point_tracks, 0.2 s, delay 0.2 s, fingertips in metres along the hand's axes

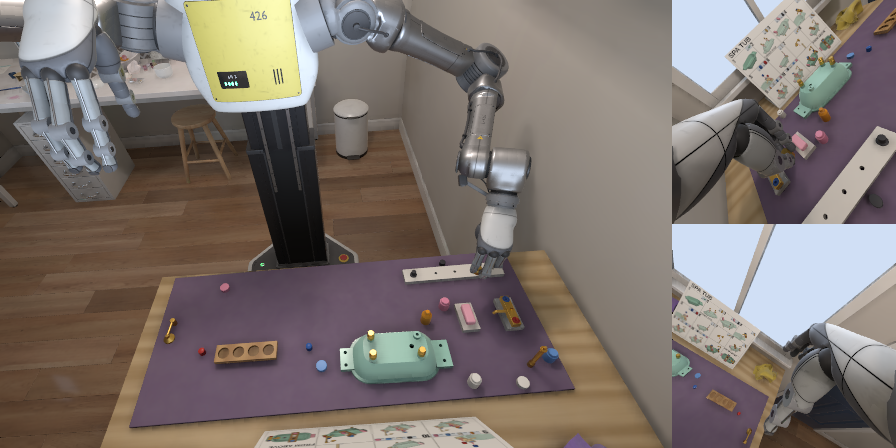R -265 -113 423, 5 69 72, 6 72 -69, 104, tips 9 -10 133, 25 112 135, 7 113 135, -11 113 131. L 328 98 796, 4 74 67, 28 -65 71, 4, tips 17 -39 134, 26 -57 136, 7 -61 136, -11 -46 60. Base. Camera 780, -5 -69 -72
0: (57.1, 21.2, 0.336)
1: (135.8, 105.9, 0.466)
2: (97.7, 160.3, 0.380)
3 thumb: (0.009, -0.010, 0.133)
4 index: (0.025, 0.112, 0.135)
5 middle: (0.007, 0.113, 0.135)
6 ring: (-0.011, 0.113, 0.131)
10: (491.2, 227.3, 0.716)
11: (477.4, 262.0, 0.804)
12: (477.6, 269.5, 0.787)
13 thumb: (0.017, -0.039, 0.134)
14 index: (0.026, -0.057, 0.136)
15 middle: (0.007, -0.061, 0.136)
16 ring: (-0.011, -0.046, 0.060)
base: (0.000, 0.000, 0.000)

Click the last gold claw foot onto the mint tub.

0: (57.3, 21.0, 0.336)
1: (136.0, 105.7, 0.466)
2: (98.0, 160.0, 0.380)
10: (466.6, 247.7, 0.662)
11: (454.2, 282.9, 0.749)
12: (451.9, 289.6, 0.736)
13 thumb: (0.017, -0.050, 0.130)
14 index: (0.025, -0.053, 0.133)
15 middle: (0.007, -0.055, 0.133)
16 ring: (-0.011, -0.046, 0.061)
